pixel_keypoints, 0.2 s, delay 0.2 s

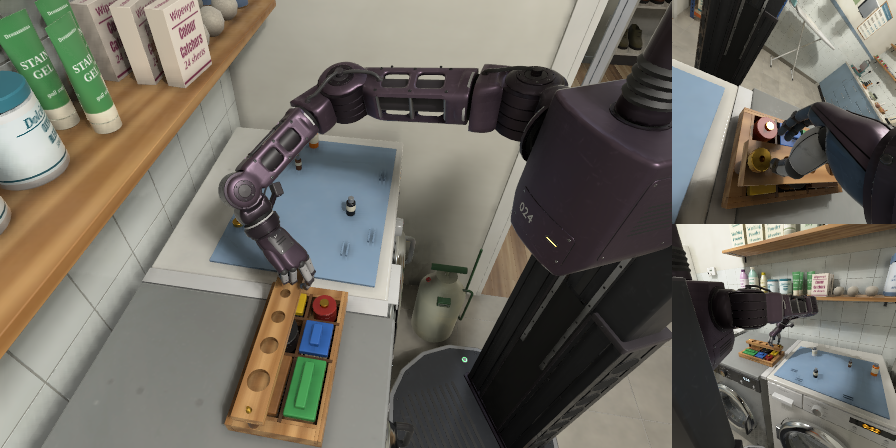R -79 100 795, 1 70 72, 79 43 -43, 32, tips 9 20 104, 20 65 105, 5 65 105, -8 33 55, -18 33 51. Base. Camera 1603, -1 -69 -72

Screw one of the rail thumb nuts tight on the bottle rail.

R453501521445553520471574517t506488500i500499500m500501500l500500500 B500500500
